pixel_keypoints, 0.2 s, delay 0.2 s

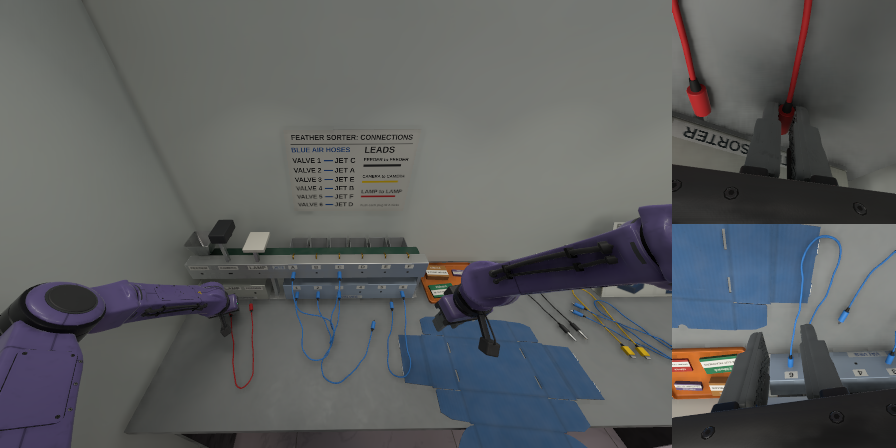R 275 248 563, -3 67 74, -98 11 -15, 30. L -390 323 828, -12 51 85, -95 20 -25, 12. Base. Head 0 38. Camera 785, 0 -79 -62

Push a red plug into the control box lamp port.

R630616499 L379614475390624483395624476 B500500500 E500500
